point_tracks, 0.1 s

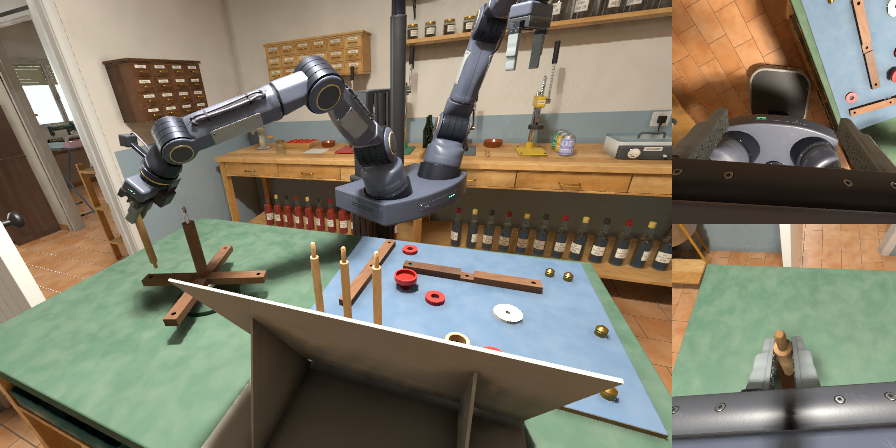R -448 -20 690, -63 62 46, 22 -42 88, 15. L 453 -387 745, 7 91 42, -79 31 -53, 110. Base. Camera 459, -7 -91 -42
0: (154.6, 177.1, 0.635)
1: (128.9, 217.3, 0.675)
2: (141.2, 211.1, 0.705)
10: (531.5, 3.5, 0.695)
11: (508.7, 64.0, 0.711)
12: (533.9, 62.3, 0.780)
base: (0.000, 0.000, 0.000)

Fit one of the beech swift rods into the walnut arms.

0: (154.2, 178.1, 0.635)
1: (131.2, 216.9, 0.682)
2: (138.3, 213.3, 0.699)
10: (531.6, 3.5, 0.695)
11: (508.7, 64.0, 0.711)
12: (533.9, 62.3, 0.780)
